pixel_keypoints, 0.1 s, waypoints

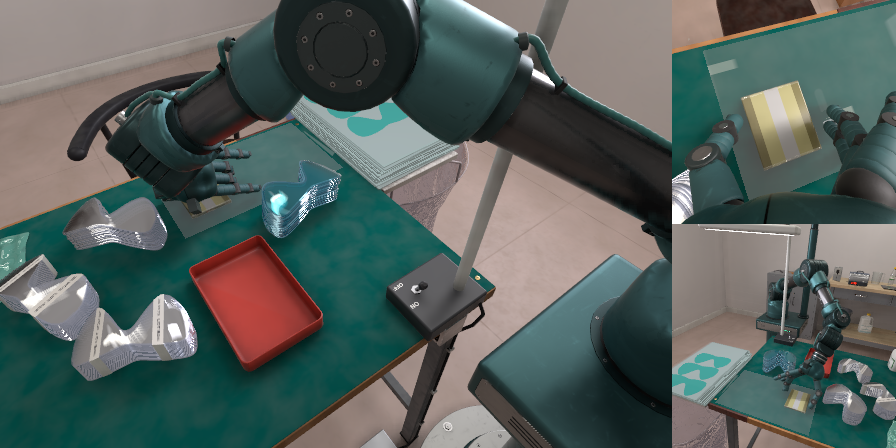R -262 -71 811, -10 11 99, 95 -29 13, 97, tips 0 -59 145, 35 103 129, 12 57 147, -12 57 147, -35 103 129. Camera 559, -1 -70 -72

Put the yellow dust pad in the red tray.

R349426506334460505396434506t500499500i500500500m500500500r500500500l500500500
